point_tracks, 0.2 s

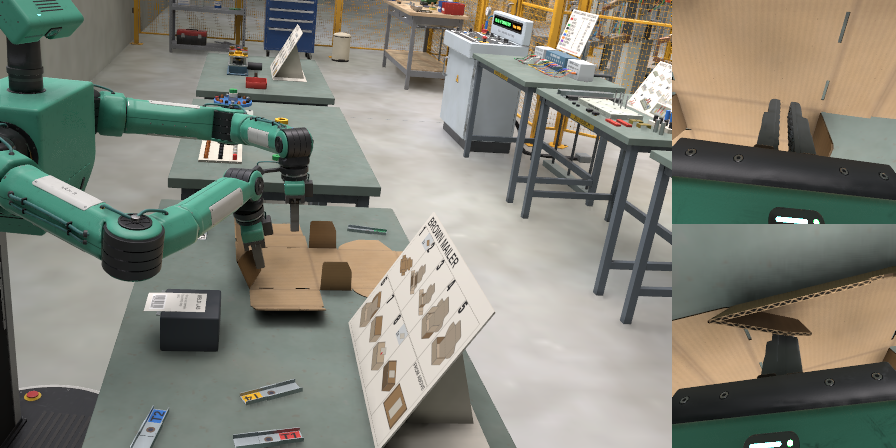R -177 89 1692, 12 83 54, -15 -52 84, 0. L -103 3 1814, -1 95 32, -8 -32 94, 10. Base. Camera 760, 8 -93 -36
0: (249.2, 217.9, 1.628)
1: (259.0, 263.8, 1.684)
2: (258.5, 258.9, 1.701)
10: (293.2, 177.6, 1.776)
11: (293.4, 222.5, 1.828)
12: (293.8, 226.3, 1.801)
base: (0.000, 0.000, 0.000)

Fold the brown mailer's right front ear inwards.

0: (258.7, 201.0, 1.610)
1: (266.5, 249.2, 1.662)
2: (265.9, 244.7, 1.679)
10: (279.7, 162.2, 1.793)
11: (282.4, 208.0, 1.838)
12: (283.2, 210.2, 1.819)
